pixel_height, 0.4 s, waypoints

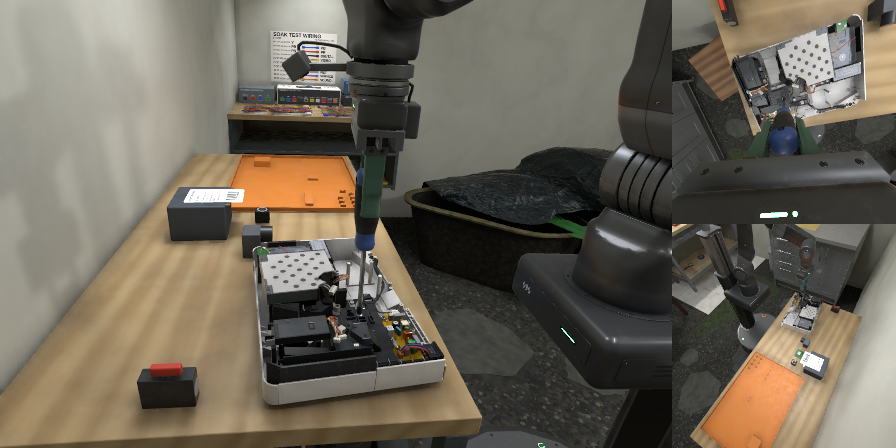R 47 169 448, 0 100 0, -2 0 100, 33. Camera 379, 2 41 91, 100 -5 0

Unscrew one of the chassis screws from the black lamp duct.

R368201208500501500490
